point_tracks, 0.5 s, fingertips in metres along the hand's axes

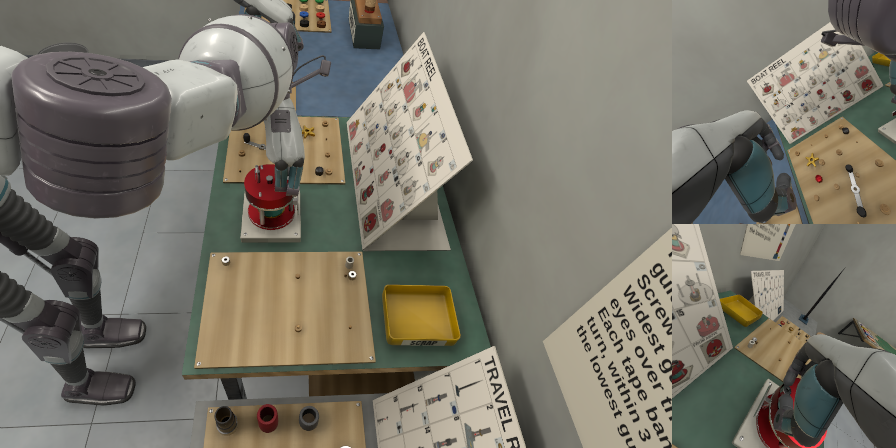R -95 -81 853, -8 62 78, 13 79 -60, 5, tips 23 39 132, 27 75 134, 9 54 88. L -146 -377 977, -8 62 78, -99 0 -11, 13, tips 24 -35 134, 26 -81 135, 9 -54 93. Base. Camera 728, 8 -62 -78
0: (287.0, 136.0, 0.758)
1: (287.3, 178.0, 0.860)
2: (288.1, 187.2, 0.845)
3 thumb: (0.023, 0.039, 0.132)
4 index: (0.027, 0.075, 0.134)
5 middle: (0.009, 0.054, 0.088)
10: (269.5, 4.8, 0.883)
11: (264.1, 58.0, 0.975)
12: (278.6, 58.6, 0.978)
13 thumb: (0.024, -0.035, 0.134)
14 index: (0.026, -0.081, 0.135)
15 middle: (0.009, -0.054, 0.093)
base: (0.000, 0.000, 0.000)

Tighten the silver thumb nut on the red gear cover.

0: (287.9, 135.8, 0.758)
1: (286.2, 178.5, 0.858)
2: (290.6, 187.1, 0.845)
3 thumb: (0.023, 0.040, 0.132)
4 index: (0.026, 0.076, 0.134)
10: (269.3, 4.6, 0.883)
11: (263.8, 57.9, 0.974)
12: (278.6, 58.5, 0.978)
13 thumb: (0.024, -0.034, 0.133)
14 index: (0.026, -0.082, 0.135)
15 middle: (0.009, -0.054, 0.092)
